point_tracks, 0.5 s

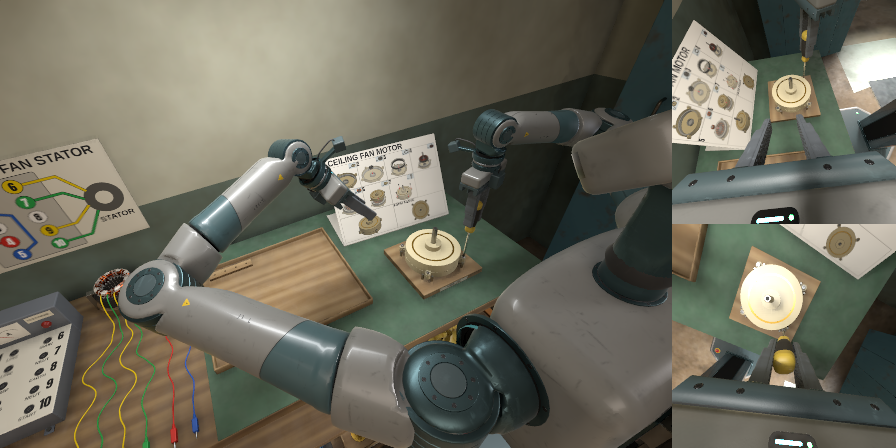R 373 -14 881, 8 77 64, 75 -47 47, 29. L 74 -39 823, 64 37 67, 43 55 -72, 46. Base. Camera 775, -8 -77 -63
0: (480.7, 180.7, 0.804)
1: (466.5, 222.2, 0.870)
2: (476.3, 213.9, 0.892)
10: (333.4, 186.9, 0.742)
11: (370.4, 214.8, 0.799)
12: (357.6, 201.4, 0.846)
base: (0.000, 0.000, 0.000)

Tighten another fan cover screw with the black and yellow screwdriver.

0: (480.2, 181.7, 0.806)
1: (467.3, 218.1, 0.886)
2: (475.1, 219.4, 0.880)
10: (333.3, 187.1, 0.743)
11: (370.3, 214.9, 0.799)
12: (357.6, 201.5, 0.847)
